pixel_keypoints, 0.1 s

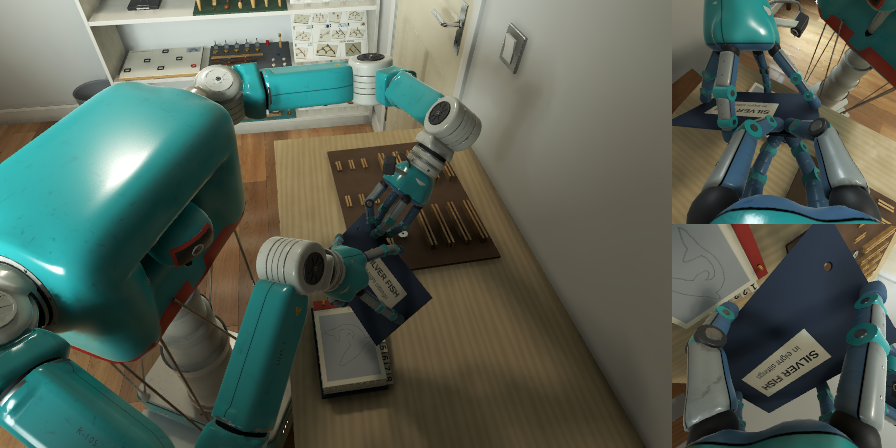R 57 90 715, 53 18 83, 67 -69 -28, 122, tips 0 -67 124, 91 0 113, 0 68 124, -87 0 116. L 69 10 726, -56 80 22, -83 -52 -20, 5, tips 0 9 122, 9 0 123, 0 -10 123, -9 0 123. Base. Camera 1549, 0 -67 -74

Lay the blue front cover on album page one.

R495569500508613497559540503t500504501i498500502m500494501r502500502 L580422500532501499546514501t500502499i503500499m500497499r497500499 B500500500
